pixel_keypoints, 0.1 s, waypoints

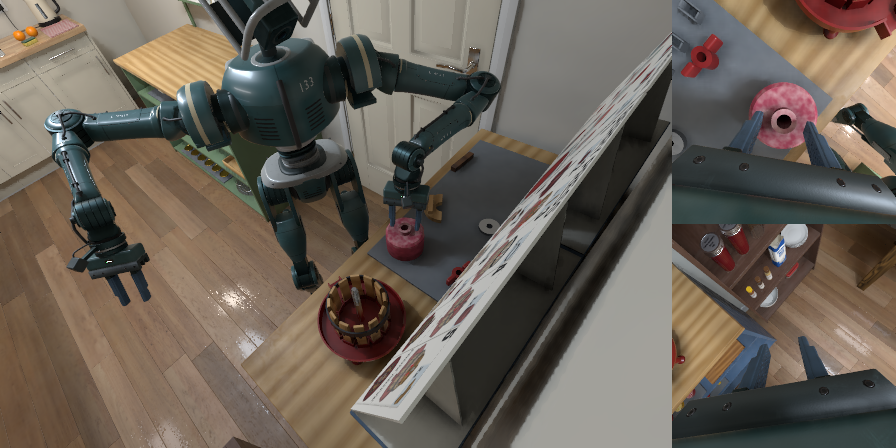R -464 170 800, 21 92 34, -98 21 4, 40. L 191 -1 957, 9 77 63, -93 -17 34, 57. Base. Camera 1701, -16 -63 -76

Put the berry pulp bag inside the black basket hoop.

R278539500313604499287613500 L569448510554497509581504509 B500500500
